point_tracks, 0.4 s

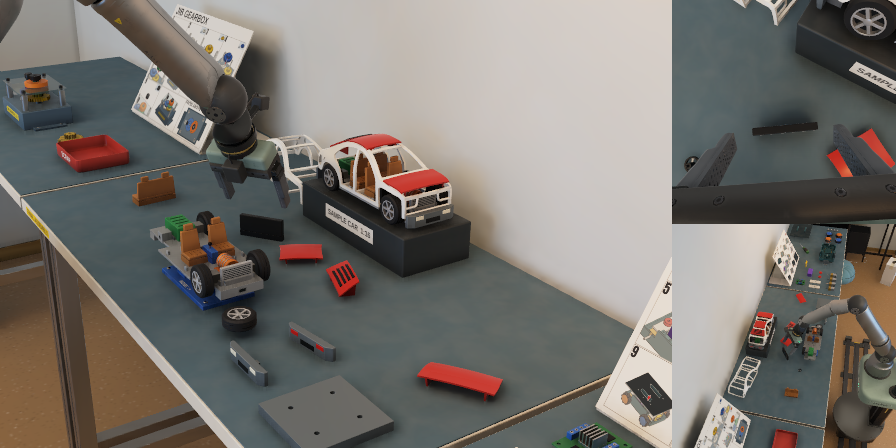R -140 -51 1599, 17 65 74, 92 16 -35, 99. Base. Camera 671, 0 -92 -39
0: (238.3, 145.3, 1.511)
1: (225.8, 189.5, 1.620)
2: (286.1, 199.2, 1.578)
base: (0.000, 0.000, 0.000)

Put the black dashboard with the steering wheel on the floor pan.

0: (242.4, 165.4, 1.534)
1: (229.3, 207.6, 1.643)
2: (289.1, 217.5, 1.601)
